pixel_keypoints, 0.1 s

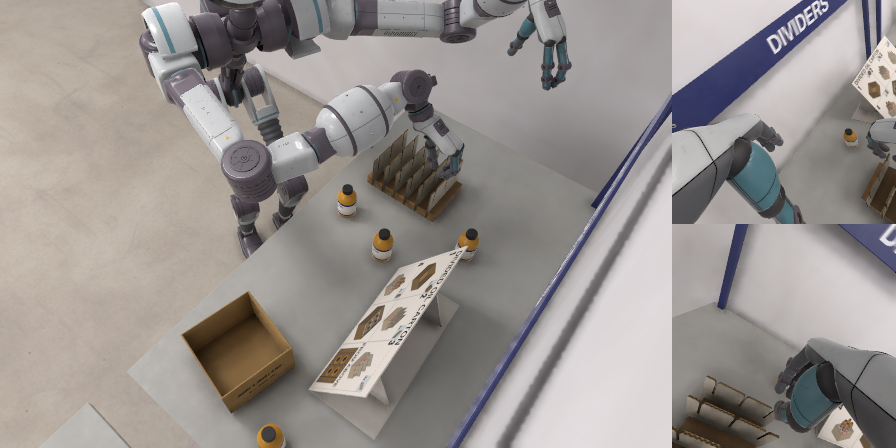R 286 -156 1346, 2 59 81, 73 54 -42, 10, tips 22 42 152, 33 71 154, 9 74 153. L 487 -395 1222, -1 57 82, -46 -73 50, 119, tips 21 13 152, 30 -130 154, 6 -130 154. Base. Camera 1213, 1 -57 -82

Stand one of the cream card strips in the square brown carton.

R618361530609405526615410529t500507498i500498500m500499500 L710198500675240500711287500
